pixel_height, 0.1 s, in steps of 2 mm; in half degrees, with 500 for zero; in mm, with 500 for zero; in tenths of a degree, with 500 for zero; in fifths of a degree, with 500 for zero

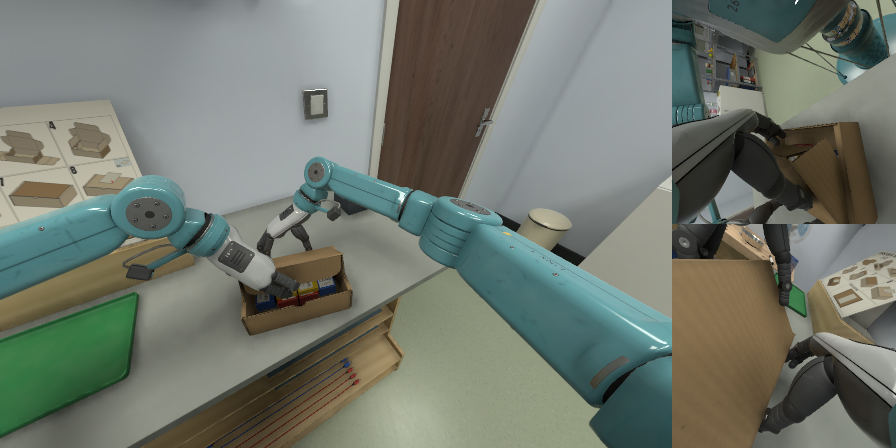R -118 411 388, 2 99 -10, -97 0 -24, 85, tips 15 -3 124, 21 97 126, 4 97 125. L -131 351 274, 6 86 50, -88 -19 43, 84, tips 13 4 124, 21 -97 125, 4 -94 126. Base. Head -15 38. Camera 1344, 0 62 78, 100 0 0

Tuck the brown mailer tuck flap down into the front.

R288256466500500500501t502500501i502499500m500500500 L269283489498498502498t503499500i500501500m500503500 B500500500
